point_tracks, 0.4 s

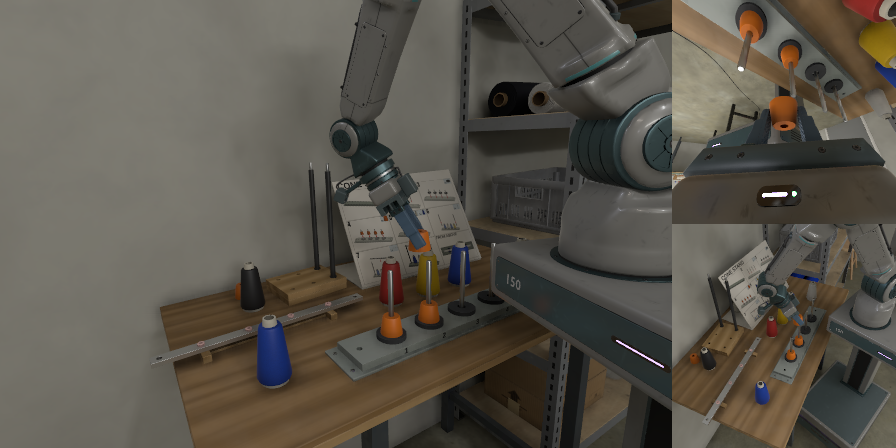R 153 26 687, 54 84 3, 30 -23 92, 38. Base. Camera 392, -5 -97 -23
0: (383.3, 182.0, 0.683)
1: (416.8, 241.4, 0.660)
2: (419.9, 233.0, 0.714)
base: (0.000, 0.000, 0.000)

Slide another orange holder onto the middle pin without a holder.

0: (416.3, 179.7, 0.771)
1: (438.2, 234.5, 0.737)
2: (448.7, 229.1, 0.772)
